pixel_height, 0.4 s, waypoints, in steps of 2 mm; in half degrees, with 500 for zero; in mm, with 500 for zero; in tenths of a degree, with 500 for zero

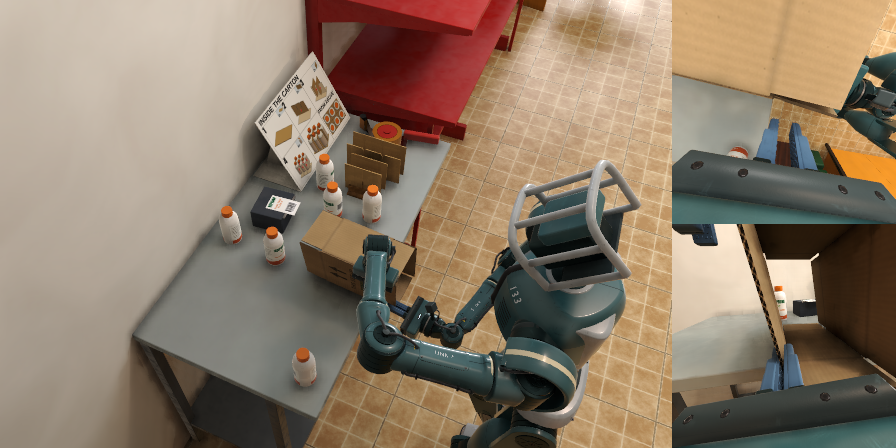R 131 1524 934, -85 0 53, 53 -17 83, 3. L 86 1389 878, 0 100 0, 90 0 -44, 17. Base. Camera 2432, -1 78 63, 100 1 0

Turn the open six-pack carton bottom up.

R379316454492500503497 L370301521500500500500 B500500500
